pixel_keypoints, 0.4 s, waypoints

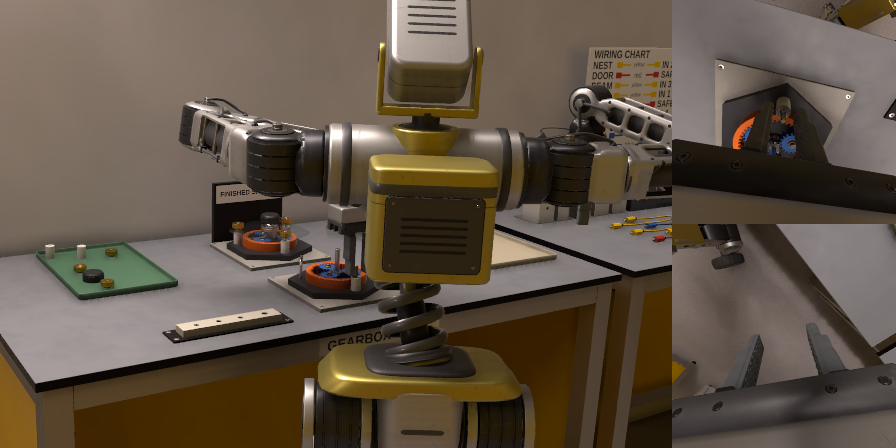R 451 -18 1704, -4 97 25, -3 -25 97, 50. L 40 79 1681, -4 97 26, -85 10 -52, 25. Base. Camera 1409, 4 -97 -25

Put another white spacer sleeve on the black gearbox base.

R746389500745491500734478500 L507411497494509496515505496 B500500500
